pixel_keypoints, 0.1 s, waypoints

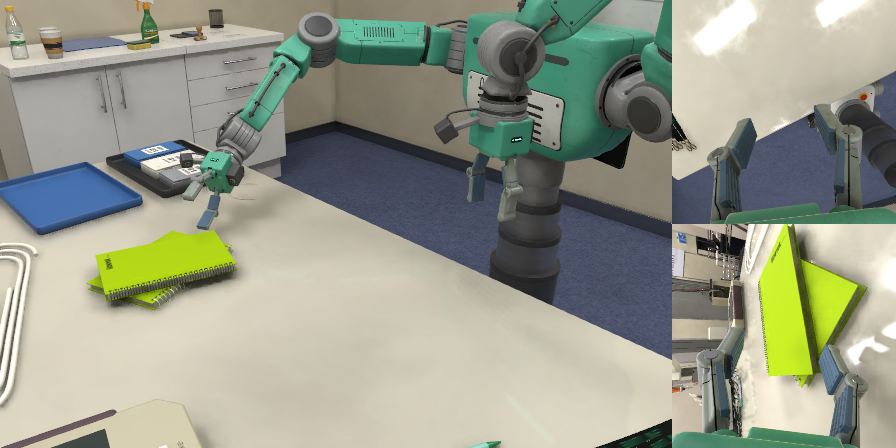R -275 -26 1141, -29 75 -60, 14 65 75, 74. L 228 -30 850, 1 90 44, -40 -40 82, 59. Base. Camera 546, -1 -90 -44

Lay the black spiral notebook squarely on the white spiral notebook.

R391412516359448517373495516 L662350501637454501670484500 B500500500
